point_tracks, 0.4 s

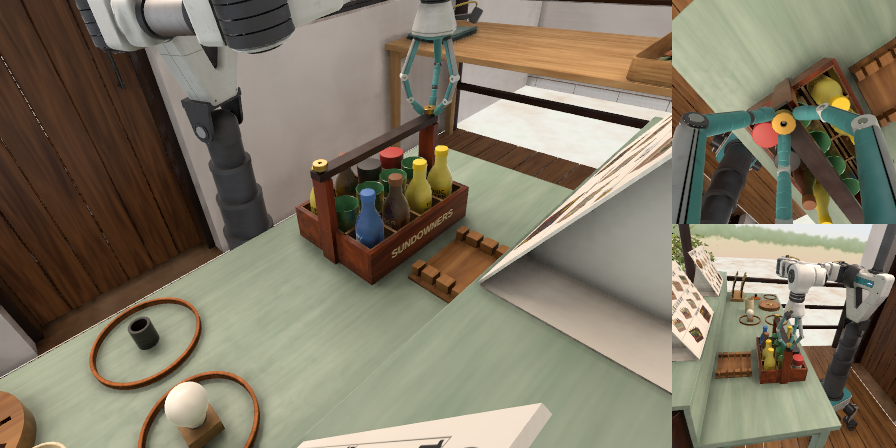R 203 -251 856, 10 80 60, -39 58 -72, 24, tips 0 -18 199, 15 9 200, -17 10 200. Base. Camera 566, -9 -79 -60
0: (432.2, 47.2, 0.784)
1: (431.6, 102.7, 0.872)
2: (427.1, 110.2, 0.840)
3: (0.000, -0.018, 0.199)
4: (0.015, 0.009, 0.200)
5: (-0.017, 0.010, 0.200)
base: (0.000, 0.000, 0.000)

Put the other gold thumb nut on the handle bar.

0: (431.9, 47.7, 0.785)
1: (431.7, 102.2, 0.876)
2: (426.2, 111.6, 0.837)
3: (0.000, -0.025, 0.198)
4: (0.023, 0.014, 0.199)
5: (-0.021, 0.013, 0.199)
